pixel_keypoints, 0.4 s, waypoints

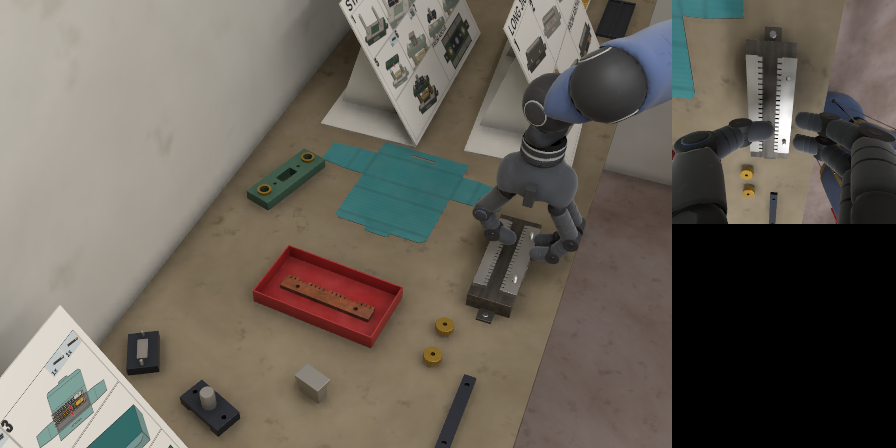R 282 34 1287, 1 73 69, 92 27 -29, 24, tips 0 -24 159, 15 22 160, -15 22 160. Base. Camera 987, -1 -72 -69

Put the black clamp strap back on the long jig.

R663548412639632418666644418t500500500i500500500m500500500 B500500500
